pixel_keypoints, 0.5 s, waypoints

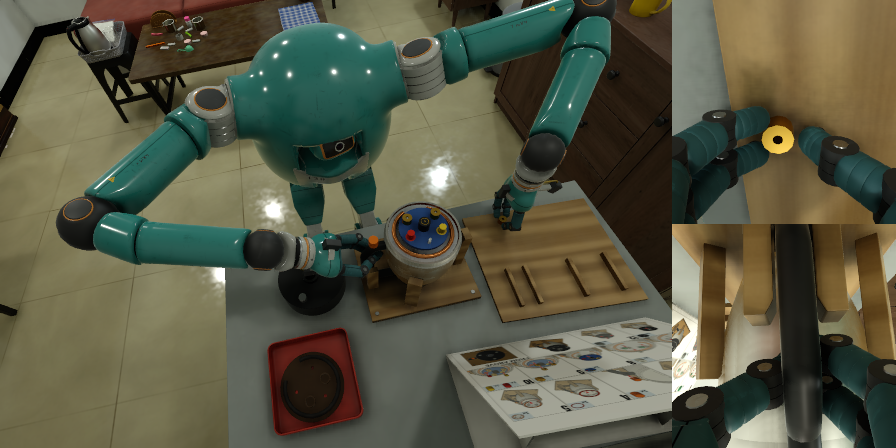R 79 72 721, 88 11 46, -18 -82 54, 0, tips 0 4 143, 12 11 147, -12 5 145. L 413 -13 853, 10 52 85, 1 85 -52, 17, tips 0 17 145, 12 -16 147, -12 -16 147. Base. Camera 784, -11 -53 -84

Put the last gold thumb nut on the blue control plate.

R483545499537558499535545499t500504498i500494498m500490495 L682448502667499504664484499t500496500i500505500m500504500 B500500501
